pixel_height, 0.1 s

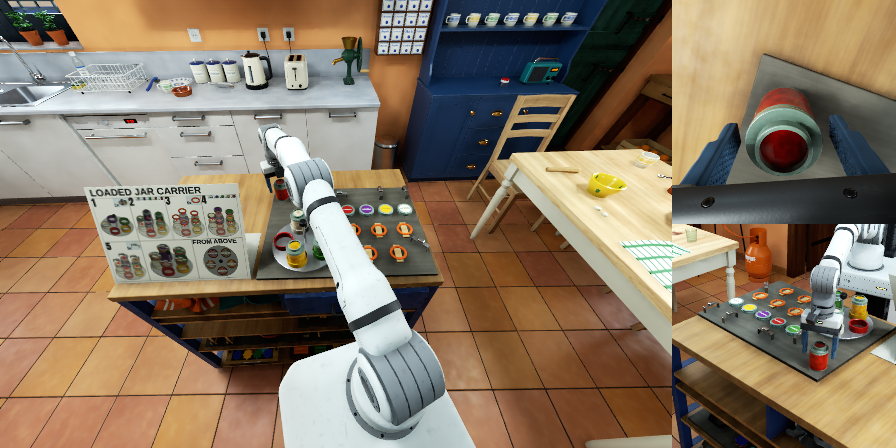R -224 618 782, -2 100 4, 90 0 44, 76. Camera 686, 0 73 68, 100 0 0

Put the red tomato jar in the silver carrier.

R280185069500500500471
